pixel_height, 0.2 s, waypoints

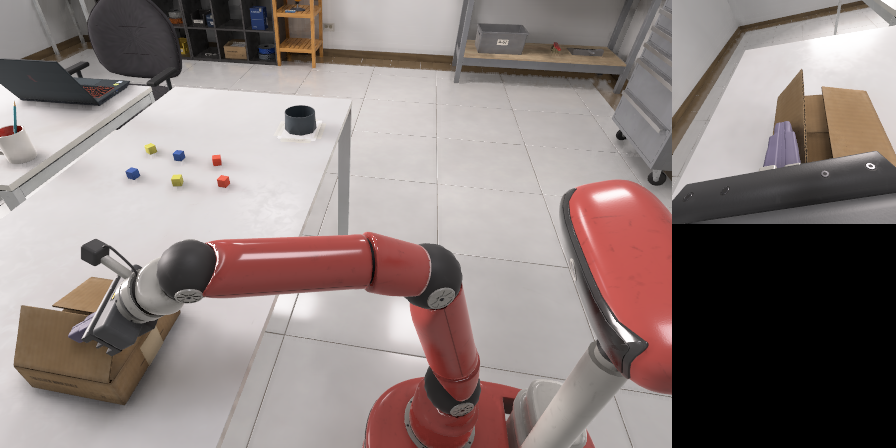R -370 496 356, -83 56 -1, -2 0 100, 0. Camera 628, 0 64 77, 100 0 0

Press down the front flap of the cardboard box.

R098330104500500500500
